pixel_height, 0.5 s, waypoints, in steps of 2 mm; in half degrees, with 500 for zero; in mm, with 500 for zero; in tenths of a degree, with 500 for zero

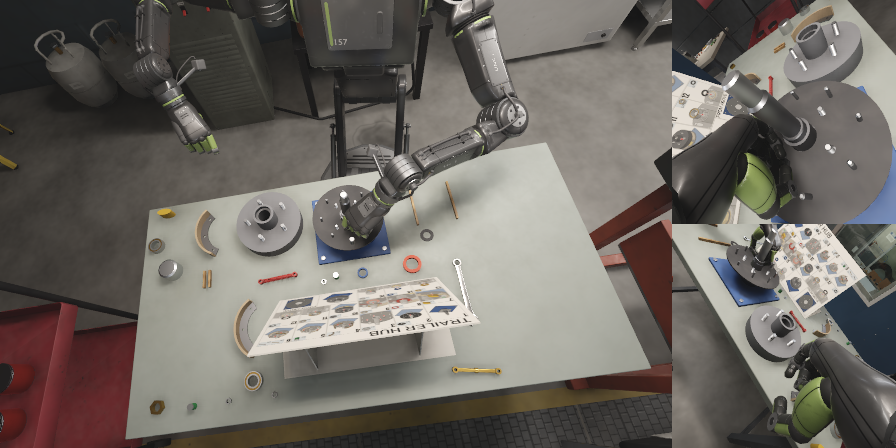R -429 747 577, -1 100 -1, 57 0 -82, 15, tips 17 26 106, 17 68 108, 6 44 74, -10 40 66, -21 39 60. L -27 840 361, 1 100 2, 89 -1 46, 2, tips 18 -34 106, 20 -58 106, 6 -43 69, -10 -41 61, -21 -40 55. Base. Camera 1761, -10 91 40, 99 11 0

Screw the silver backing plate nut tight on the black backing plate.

R211146507500500500499t500500500i500500500m500500500r500500500l499500499 L360224460501523501505t500503501i499496500m500500501r500500501l500500501 B500500500
